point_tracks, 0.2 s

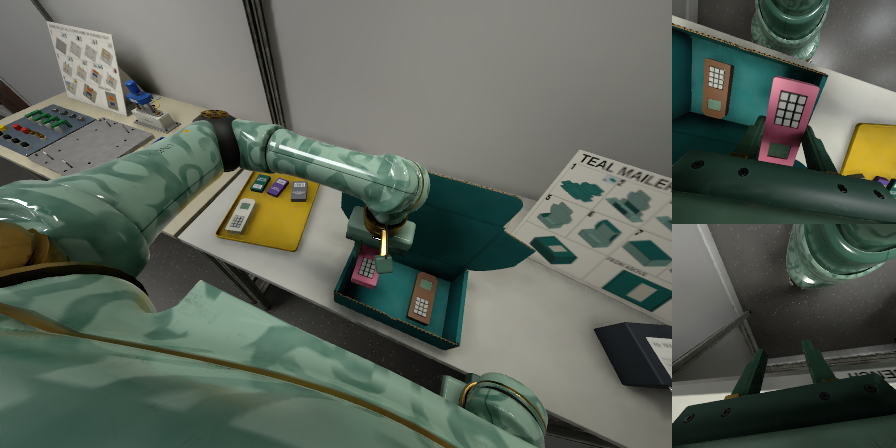R 253 361 469, 16 54 82, -90 -26 35, 50. L 75 69 489, -3 59 81, -94 -30 18, 49. Base. Head 24 55. Camera 1444, 0 -57 -82
0: (479.5, 406.3, 0.371)
1: (477.7, 409.0, 0.457)
2: (440.6, 390.8, 0.482)
10: (381.2, 222.1, 0.392)
11: (354.9, 250.1, 0.495)
12: (386.3, 260.6, 0.483)
base: (0.000, 0.000, 0.000)
head: (0.416, 0.961)

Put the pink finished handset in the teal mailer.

0: (479.5, 406.4, 0.370)
1: (477.6, 409.0, 0.457)
2: (440.5, 390.8, 0.481)
10: (408.8, 231.5, 0.385)
11: (380.0, 258.0, 0.489)
12: (407.6, 267.8, 0.476)
head: (0.414, 0.961)
